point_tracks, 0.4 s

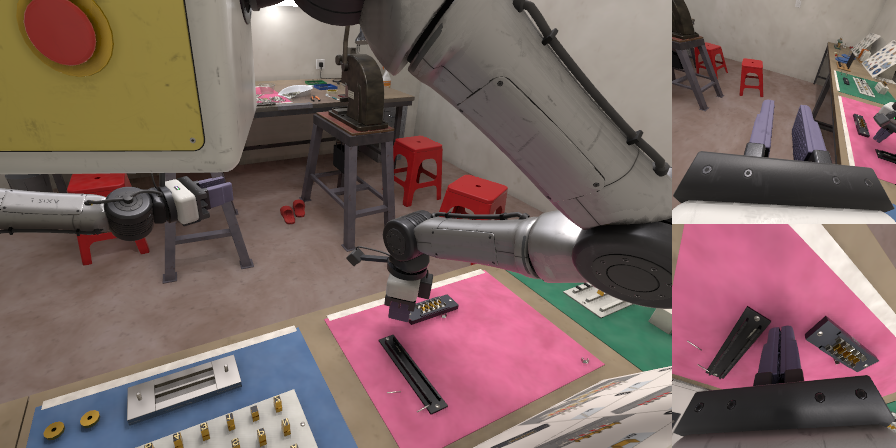R 121 168 718, -3 86 50, 29 -47 83, 1. L -230 -69 761, 77 -30 56, 64 41 -65, 24. Base. Camera 554, 3 -86 -51
0: (406.7, 260.0, 0.658)
1: (397.7, 314.7, 0.710)
2: (399.3, 307.5, 0.727)
10: (160.4, 205.0, 0.693)
11: (226.4, 192.6, 0.747)
12: (216.9, 185.0, 0.775)
base: (0.000, 0.000, 0.000)

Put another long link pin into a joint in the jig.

0: (419.3, 251.3, 0.682)
1: (408.5, 304.3, 0.735)
2: (412.8, 298.8, 0.750)
10: (160.5, 205.0, 0.693)
11: (226.4, 192.5, 0.747)
12: (216.9, 185.0, 0.775)
